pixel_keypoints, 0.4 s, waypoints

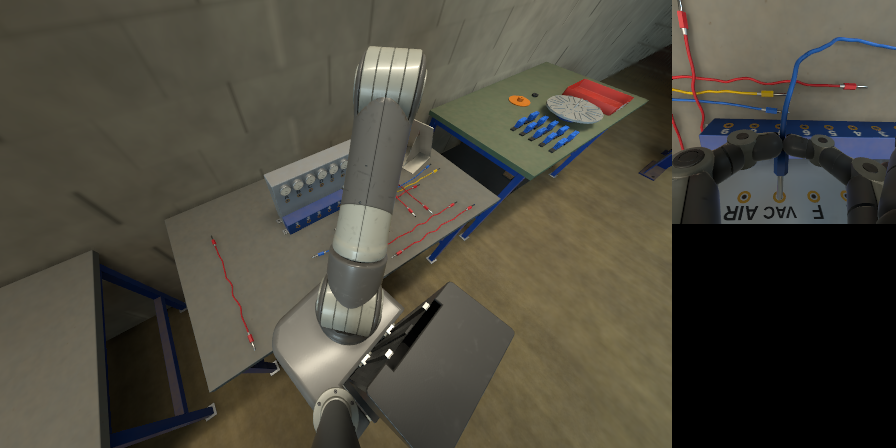R 150 -176 957, -5 55 84, -85 42 -33, 0, tips 0 -14 158, 30 118 163, 0 9 161, -30 116 163. Base. Head -44 56. Camera 1698, 0 -55 -83

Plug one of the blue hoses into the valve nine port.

R554424591550450581546452582t500510494i500497502m500485491r500494504 B500500500
